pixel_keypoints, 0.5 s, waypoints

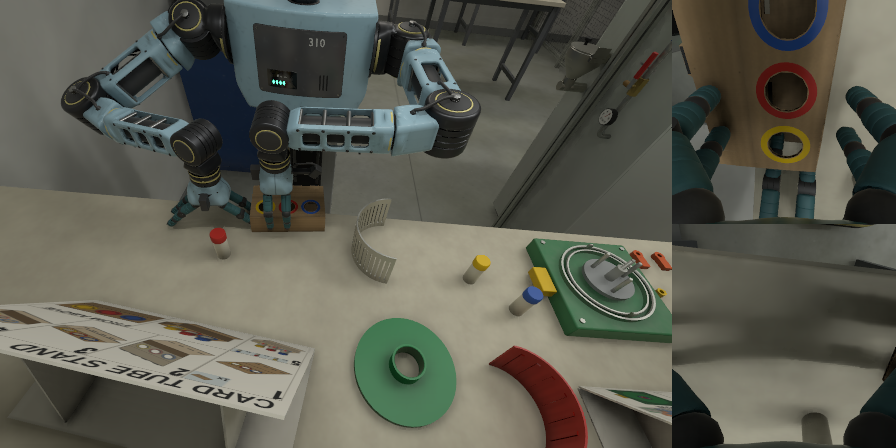R -281 -6 737, -12 65 75, 99 2 14, 112, tips 18 -95 113, 19 94 113, -19 94 113, -19 -94 113. L -131 -45 718, -9 55 83, 7 84 -54, 92, tips 19 54 131, 19 -55 130, -19 -54 131, -19 53 131. Base. Camera 574, 8 -65 -75

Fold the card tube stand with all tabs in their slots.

R373440504352494502409498505t499501501i500498502m500501499r500500500 L440417522442500511443450513t500500500i500501501m500499501r500500500 B500500500
